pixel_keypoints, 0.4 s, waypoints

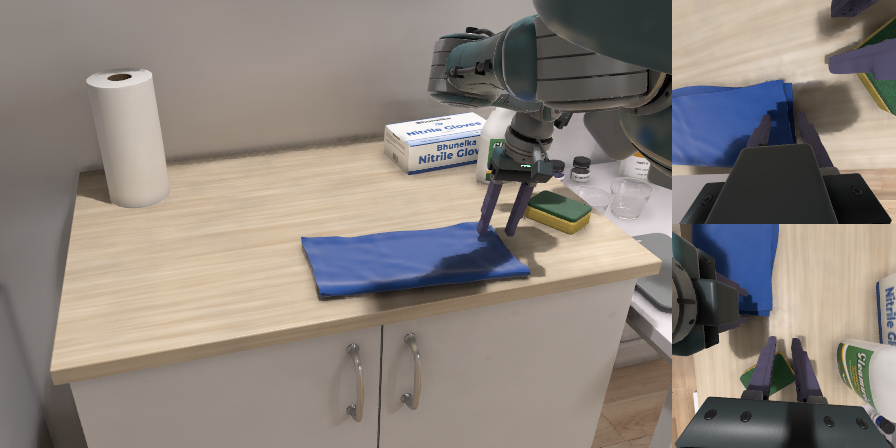R 309 -92 1118, -30 84 45, -14 -50 85, 22. L 264 6 1071, -15 82 55, 98 5 20, 38. Camera 578, -1 -86 -50

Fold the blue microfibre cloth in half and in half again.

L679423508663516504651515511
